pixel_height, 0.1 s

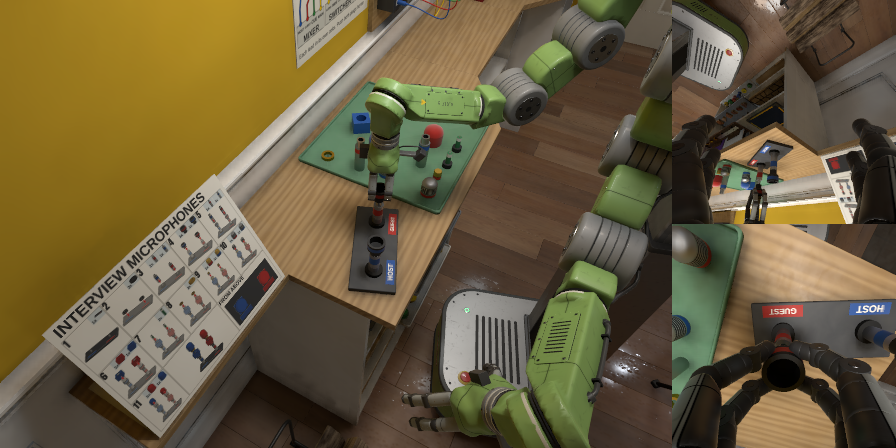R 109 814 803, 0 100 0, -11 0 -99, 13, tips 19 -16 146, 18 13 146, -18 16 146, -18 -14 146. L 193 765 295, -18 87 47, -94 0 -35, 126, tips 18 74 147, 18 -74 147, -18 -74 147, -18 74 147. Base. Camera 946, 0 76 65, 100 0 0

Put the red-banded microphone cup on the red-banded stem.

R379191131500500500487t498514494i502482492m502479491r502518493 L453394181 B500500500
